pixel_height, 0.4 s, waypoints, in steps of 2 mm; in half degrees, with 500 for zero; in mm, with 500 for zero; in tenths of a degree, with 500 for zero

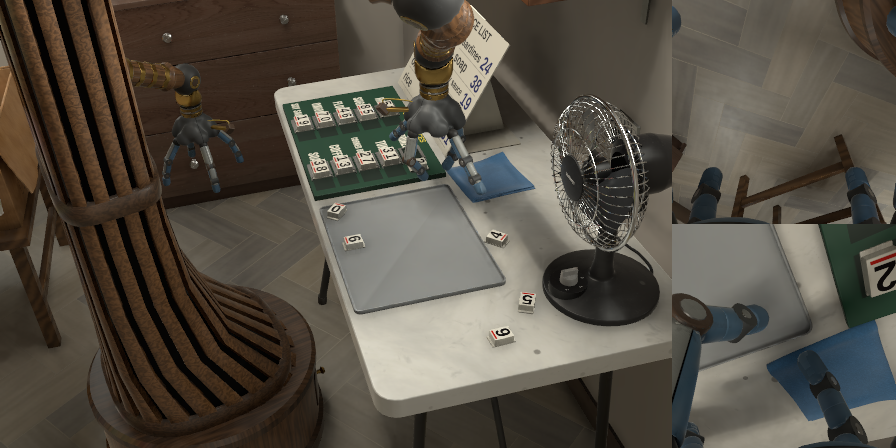R 141 961 1516, 0 100 0, 83 0 56, 43, tips 0 -31 179, 146 0 157, 0 31 179, -146 0 158. L -477 1207 1982, 0 100 0, 44 0 -90, 195, tips 0 110 179, 110 0 179, 0 -110 179, -110 0 179. Base. Camera 1774, -5 58 81, 100 8 0

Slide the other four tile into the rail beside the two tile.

R448177408500451500499t500500500i500500500m500500500r500500500 L203168284 B500500500
